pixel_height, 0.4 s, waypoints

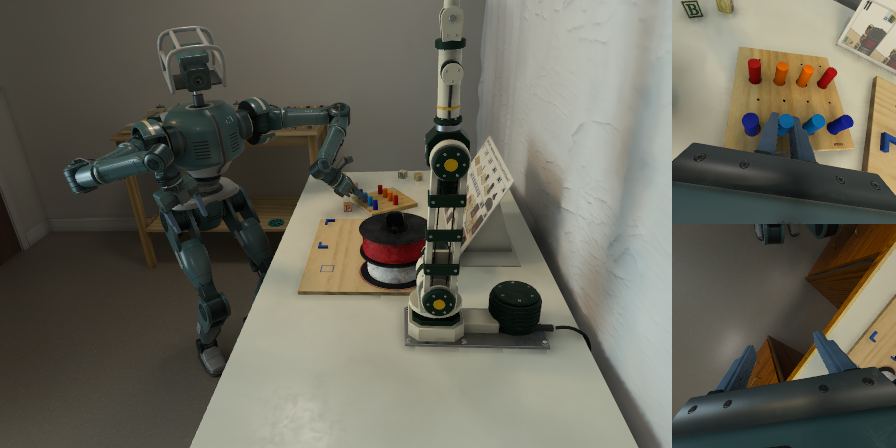R -458 607 1334, 18 97 17, 72 -25 64, 80. L 62 750 1767, 76 64 15, 20 -1 -98, 16. Base. Camera 786, -3 44 90, 100 6 0

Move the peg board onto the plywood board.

R190219179 L362196035500500500484 B500500500
